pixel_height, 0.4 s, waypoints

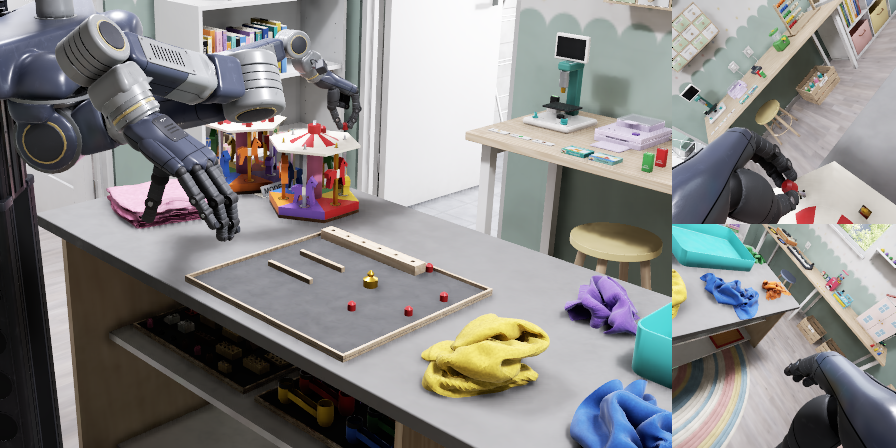R -175 430 1148, 1 100 0, 93 -2 -37, 96, tips 15 -12 123, 21 106 124, 4 106 125, -13 107 122, -28 104 102. L 33 603 2300, 8 100 4, -91 9 -41, 8, tips 15 -35 124, 24 -58 125, 6 -59 125, -10 -42 57, -22 -41 52. Base. Camera 816, 1 35 94, 100 -2 0

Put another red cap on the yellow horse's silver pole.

R189220386500500500500t500500500 L343131190500499500492t501492497i499504498m501503499r500500500l501501501 B500500500
